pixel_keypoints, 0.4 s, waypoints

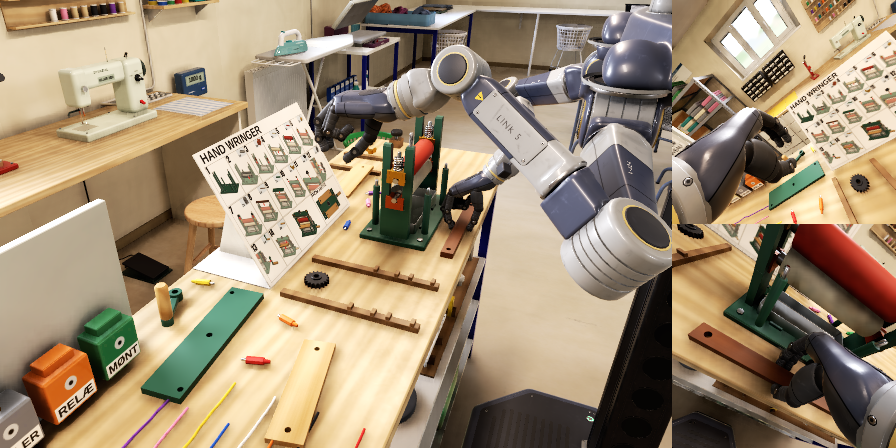R 302 0 1253, -5 93 37, -91 -19 36, 27, tips 15 24 125, 24 65 126, 6 67 125, -10 40 66, -21 39 60. L 4 -124 851, -39 72 57, 82 55 -14, 24, tips 15 -27 124, 23 -66 125, 6 -67 125, -10 -40 66, -21 -39 60. Base. Camera 600, 0 -88 -47

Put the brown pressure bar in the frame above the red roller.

R629429500628501503617498497t503529490i498485495m500488495r500501497l500500498 L532292500514399500490375500t500500500i500499500m500500500r500499499l500500500 B500500500
